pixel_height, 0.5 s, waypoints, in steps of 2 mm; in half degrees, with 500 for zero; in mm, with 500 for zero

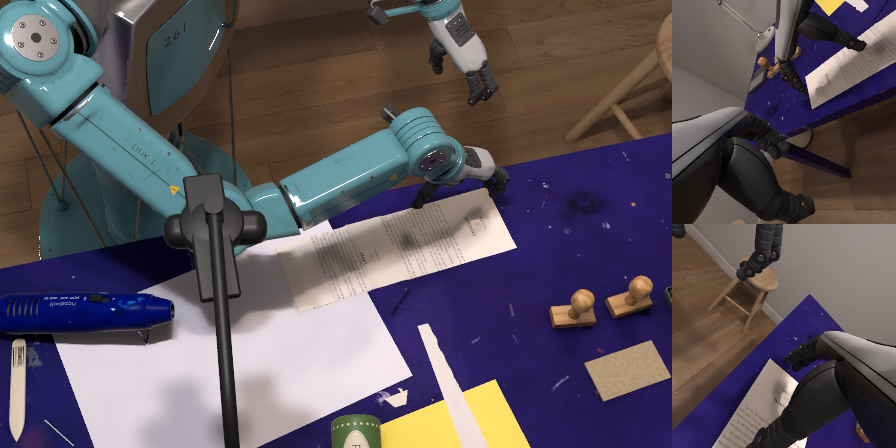R 261 1265 751, -6 100 -2, 95 6 32, 96, tips 15 -12 123, 22 106 124, 4 108 125. L 267 1226 929, 10 99 10, -71 0 70, 60, tips 15 -10 124, 21 -84 126, 4 -85 125. Camera 2065, 6 88 48, 100 -7 0

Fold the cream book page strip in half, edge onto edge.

R424226416503483495500t500500500i500500500m500499500 L456081419500500500501t500500500i500500500m500500500
